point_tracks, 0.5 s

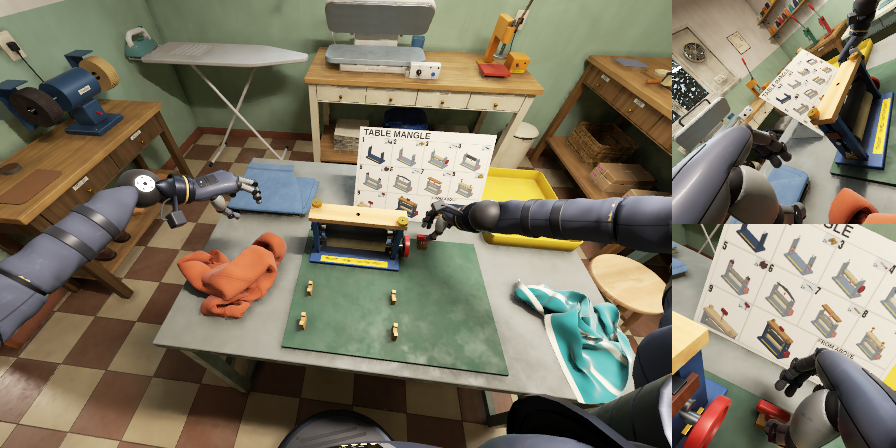R 276 21 799, -28 61 74, 11 -75 66, 34, tips 15 22 124, 24 71 125, 6 72 125, -10 40 66, -22 39 59. L -227 -44 674, 29 43 86, -74 67 -9, 49, tips 15 -15 125, 24 -79 126, 6 -79 125, -10 -40 66, -21 -39 59. Base. Camera 707, 0 -66 -76
0: (451.4, 203.4, 0.710)
1: (428.4, 237.2, 0.782)
2: (426.3, 223.4, 0.817)
3: (0.015, 0.022, 0.124)
4: (0.024, 0.071, 0.125)
5: (0.006, 0.072, 0.125)
6: (-0.010, 0.040, 0.066)
7: (-0.022, 0.039, 0.059)
10: (212.7, 178.2, 0.571)
11: (234.3, 214.7, 0.671)
12: (255.5, 196.3, 0.677)
13: (0.015, -0.015, 0.125)
14: (0.024, -0.079, 0.126)
15: (0.006, -0.079, 0.125)
16: (-0.010, -0.040, 0.066)
17: (-0.021, -0.039, 0.059)
base: (0.000, 0.000, 0.000)

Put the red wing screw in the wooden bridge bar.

0: (450.4, 205.8, 0.716)
1: (427.6, 238.9, 0.788)
2: (425.6, 225.0, 0.824)
7: (-0.021, 0.039, 0.059)
10: (212.9, 178.2, 0.572)
11: (234.5, 214.7, 0.671)
12: (255.7, 196.3, 0.678)
15: (0.006, -0.080, 0.125)
16: (-0.010, -0.040, 0.065)
17: (-0.022, -0.039, 0.059)
